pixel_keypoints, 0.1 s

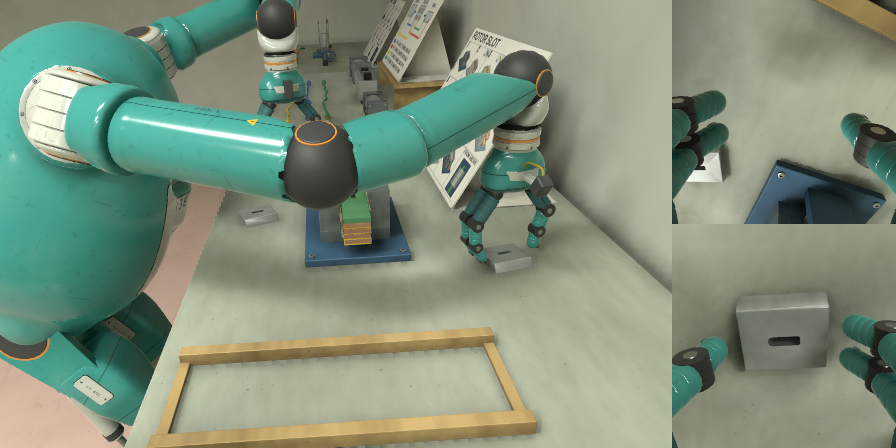R 247 28 778, 5 90 43, -96 15 -21, 72, tips 0 -45 145, 12 44 146, -12 44 146. L -94 -154 1056, 5 90 43, 93 -21 32, 72, tips 0 46 145, 12 -44 147, -12 -44 147. Base. Camera 401, -5 -90 -43

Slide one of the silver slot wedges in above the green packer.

R674418504696525504637541503t500500500i500500500m500501500 L446291500475377501428389499t500500500i500500500m500500500 B500500500
